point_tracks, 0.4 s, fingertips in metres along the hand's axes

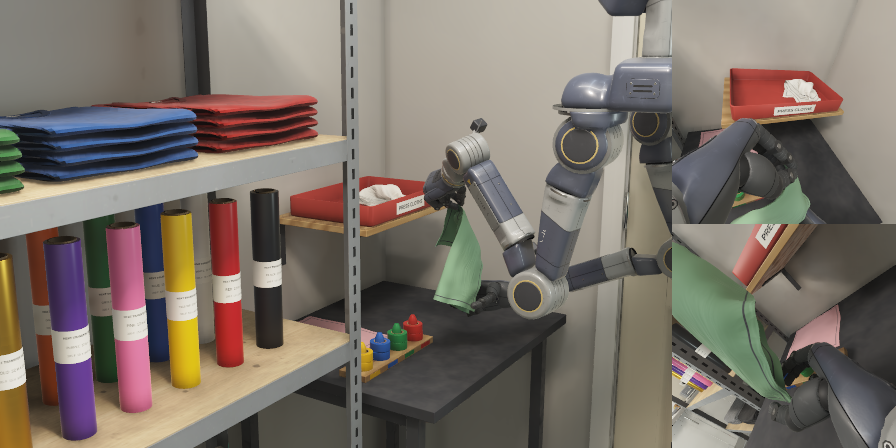R 294 178 1891, -60 29 -75, -80 -12 59, 31, tips 15 24 124, 23 71 125, 6 69 126, -10 40 66, -22 39 59. L 266 -50 1867, 44 56 70, 80 12 -59, 0, tips 18 -37 124, 24 -45 124, 5 -44 124, -10 -43 56, -22 -42 51. Base. Camera 1490, -2 -97 -22
0: (489.5, 283.4, 1.981)
1: (475.3, 303.8, 1.876)
2: (455.3, 299.9, 1.906)
3 thumb: (0.015, 0.024, 0.124)
4 index: (0.023, 0.071, 0.125)
5 middle: (0.006, 0.069, 0.126)
6 ring: (-0.010, 0.040, 0.066)
7 little: (-0.022, 0.039, 0.059)
10: (435.1, 168.3, 1.782)
11: (458.3, 201.2, 1.861)
12: (450.4, 200.3, 1.873)
13 thumb: (0.018, -0.037, 0.124)
14 index: (0.024, -0.045, 0.124)
15 middle: (0.005, -0.044, 0.124)
16 ring: (-0.010, -0.043, 0.056)
17 little: (-0.022, -0.042, 0.051)
base: (0.000, 0.000, 0.000)

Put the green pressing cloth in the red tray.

0: (489.9, 283.5, 1.981)
1: (473.0, 303.4, 1.880)
2: (458.3, 300.5, 1.902)
3 thumb: (0.015, 0.031, 0.124)
4 index: (0.023, 0.065, 0.125)
5 middle: (0.006, 0.060, 0.126)
7 little: (-0.021, 0.039, 0.059)
10: (435.2, 168.3, 1.782)
11: (458.4, 201.1, 1.861)
12: (450.5, 200.2, 1.873)
13 thumb: (0.017, -0.056, 0.116)
14 index: (0.020, -0.037, 0.120)
15 middle: (0.005, -0.036, 0.120)
17 little: (-0.021, -0.041, 0.051)
